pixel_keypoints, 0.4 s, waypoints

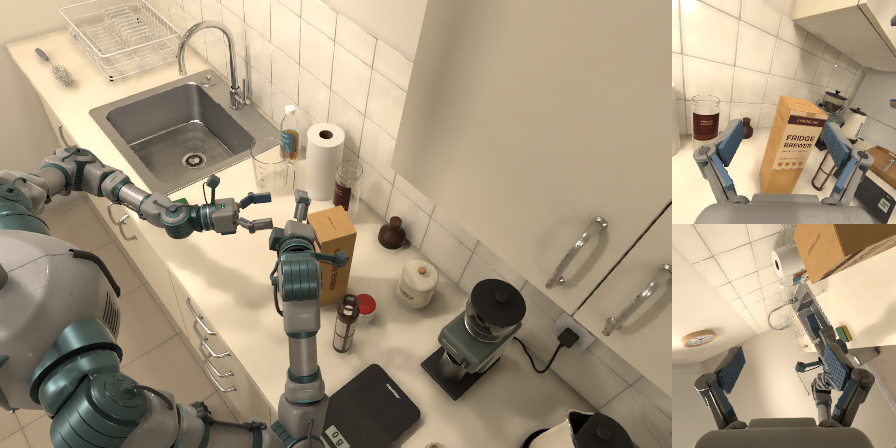R -90 -18 1017, -13 -51 85, -35 83 44, 96. L -151 -34 1172, 99 -12 8, 14 59 -80, 96. Base. Camera 1173, 8 -65 -76

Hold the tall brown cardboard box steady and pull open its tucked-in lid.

R457523562470441547464507558 L405574532459591576446538553 B500500500
